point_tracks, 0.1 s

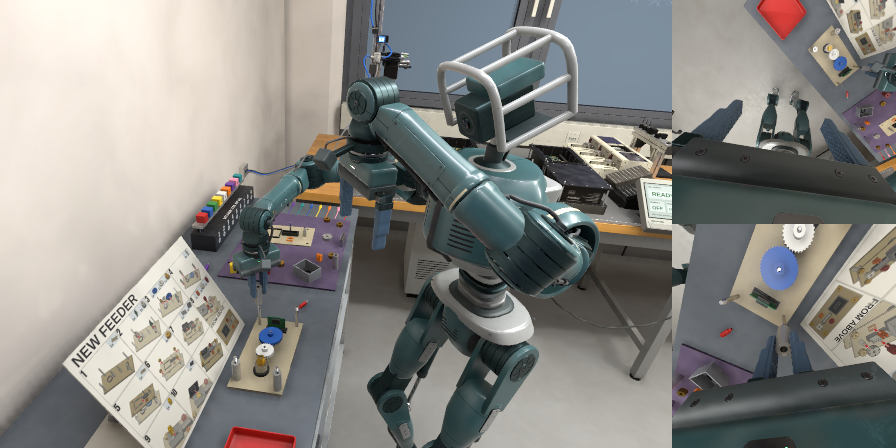R -203 173 1113, -5 88 48, -80 25 -54, 18. L 43 1 724, -5 87 48, -41 -46 79, 110. Base. Camera 824, 5 -87 -48
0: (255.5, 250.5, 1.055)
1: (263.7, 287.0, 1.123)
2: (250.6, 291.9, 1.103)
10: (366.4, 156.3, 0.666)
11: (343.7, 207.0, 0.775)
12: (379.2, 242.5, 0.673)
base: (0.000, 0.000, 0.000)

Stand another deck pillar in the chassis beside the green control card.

0: (255.5, 251.6, 1.056)
1: (260.6, 289.2, 1.119)
2: (253.7, 291.8, 1.108)
10: (366.4, 156.4, 0.666)
11: (343.7, 207.2, 0.775)
12: (379.2, 242.6, 0.673)
